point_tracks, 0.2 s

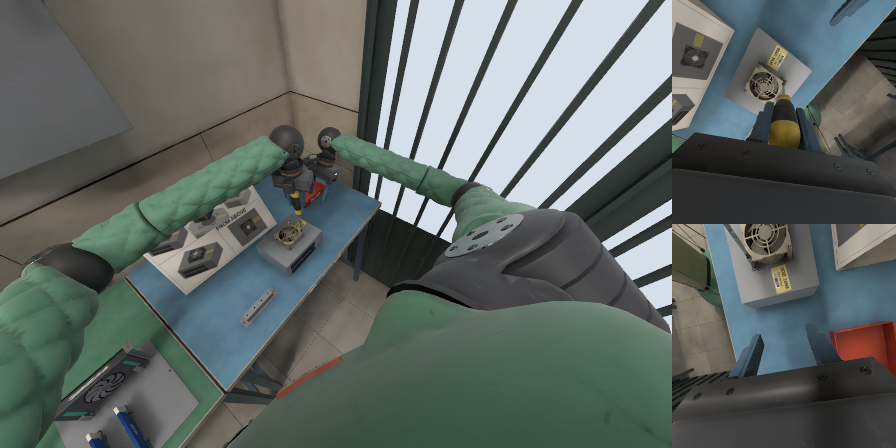R -72 -117 885, -25 84 48, -81 -45 37, 60. L -126 -70 725, -1 63 78, 97 18 -14, 29. Base. Head -38 50. Camera 772, 0 -64 -77
0: (323.5, 163.9, 0.828)
1: (324.7, 197.4, 0.871)
2: (308.9, 189.3, 0.900)
10: (290.8, 171.2, 0.632)
11: (303.4, 202.5, 0.721)
12: (289.1, 200.0, 0.728)
base: (0.000, 0.000, 0.000)
head: (-0.664, 0.872)

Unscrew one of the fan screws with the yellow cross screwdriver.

0: (323.4, 164.0, 0.828)
1: (324.6, 197.5, 0.871)
2: (308.8, 189.3, 0.900)
10: (290.5, 171.6, 0.636)
11: (299.2, 201.4, 0.729)
12: (293.0, 201.9, 0.728)
base: (0.000, 0.000, 0.001)
